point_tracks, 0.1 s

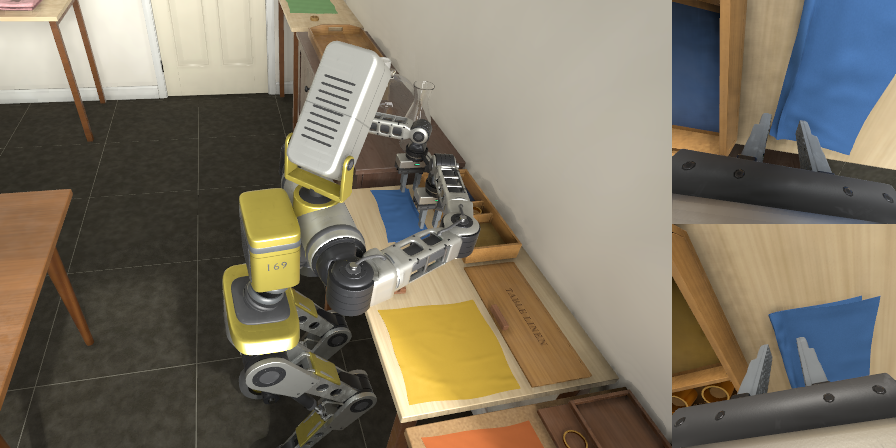R 277 -2 1408, -6 76 65, -98 7 -18, 32. L 242 -121 1548, -7 76 65, -98 7 -19, 32. Base. Camera 936, 6 -76 -65
0: (435.2, 190.3, 1.330)
1: (435.2, 221.8, 1.413)
2: (418.8, 223.0, 1.403)
10: (414.4, 155.7, 1.470)
11: (400.5, 187.0, 1.543)
12: (415.5, 186.0, 1.553)
base: (0.000, 0.000, 0.000)

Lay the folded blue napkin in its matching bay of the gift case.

0: (440.4, 184.5, 1.291)
1: (440.2, 217.2, 1.373)
2: (423.3, 218.4, 1.364)
10: (414.9, 149.0, 1.445)
11: (401.0, 181.6, 1.516)
12: (415.7, 179.8, 1.529)
